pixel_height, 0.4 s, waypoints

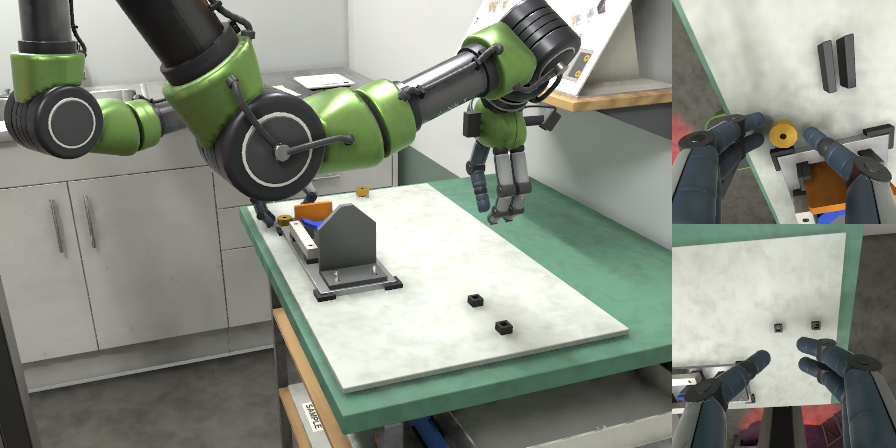R 200 323 852, 0 100 0, 31 0 -95, 27, tips 0 -23 145, 12 21 146, -12 22 146. L -111 460 1189, 0 100 0, 100 0 -6, 39, tips 0 29 145, 12 -28 147, -12 -28 147. Base. Camera 487, -1 37 93, 100 3 0

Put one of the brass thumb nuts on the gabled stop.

R492206164500500500499t500500500i500500500m500499500 L284216029500500500501t500500500i500499500m500500500
